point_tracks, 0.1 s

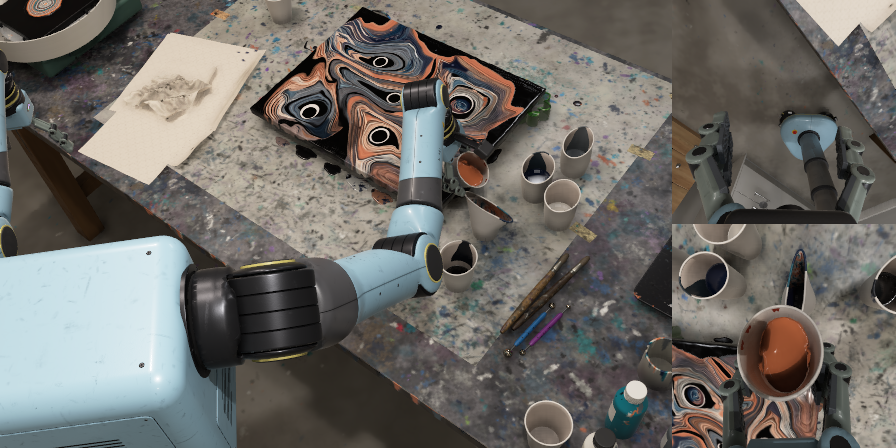R 241 -89 1520, 39 53 75, -55 79 -27, 48. L -567 -132 1512, 11 58 81, 99 -14 -4, 104. Camera 2124, -11 -58 -81
0: (442.7, 138.2, 1.430)
1: (469.9, 162.5, 1.530)
2: (451.9, 190.4, 1.511)
10: (8.9, 109.5, 1.415)
11: (68.7, 148.8, 1.510)
12: (5.0, 158.1, 1.514)

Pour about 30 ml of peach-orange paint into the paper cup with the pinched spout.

0: (442.6, 138.1, 1.430)
1: (469.5, 163.1, 1.529)
2: (452.4, 189.5, 1.511)
10: (8.8, 109.5, 1.415)
11: (68.6, 148.9, 1.509)
12: (4.9, 158.1, 1.514)
